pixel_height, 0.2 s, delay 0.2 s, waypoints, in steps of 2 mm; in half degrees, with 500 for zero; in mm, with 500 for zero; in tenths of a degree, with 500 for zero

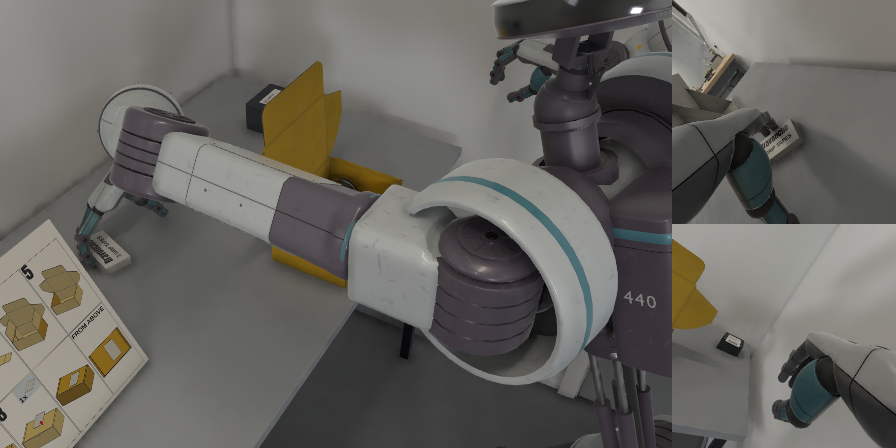R 410 784 1411, -37 86 36, -62 -51 59, 31, tips 21 32 153, 30 84 155, 6 84 154. L -388 990 1104, 18 98 -9, 68 -6 73, 119, tips 22 33 141, 30 -149 141, 5 -150 142. Base. Camera 1810, 3 65 76, 100 -4 0

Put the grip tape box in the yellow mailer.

R505085513500500500499t500501500m500499500 L125233413500500500500t500499500i500502501m500501501 B499500500
